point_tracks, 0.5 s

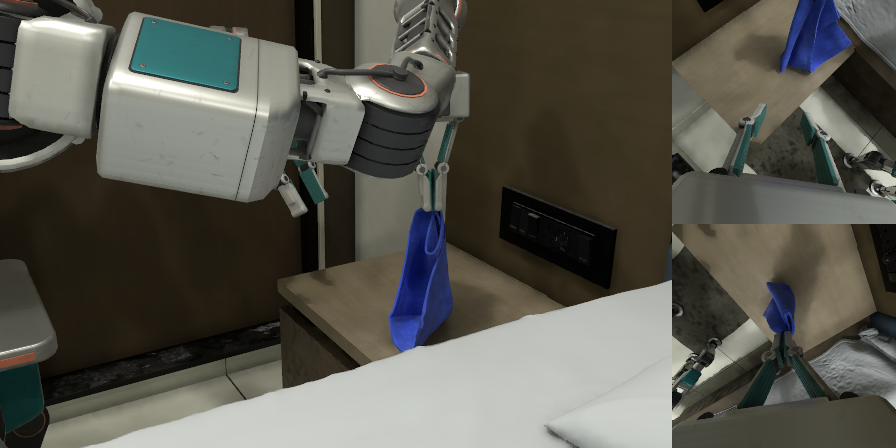R 138 -37 1120, 4 96 27, 100 -6 8, 1. L -48 -42 1258, 48 88 8, -44 32 -84, 60. Camera 588, -1 -94 -35
0: (429.9, 114.7, 1.087)
1: (422.9, 198.2, 1.119)
2: (437.5, 197.3, 1.121)
10: (269.9, 131.4, 1.248)
11: (293.6, 204.3, 1.224)
12: (317.1, 189.8, 1.291)

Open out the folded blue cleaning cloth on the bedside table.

0: (424.6, 25.9, 1.054)
1: (415.8, 113.8, 1.091)
2: (430.1, 113.7, 1.090)
10: (263.7, 138.9, 1.241)
11: (292.2, 209.4, 1.211)
12: (316.0, 194.7, 1.279)
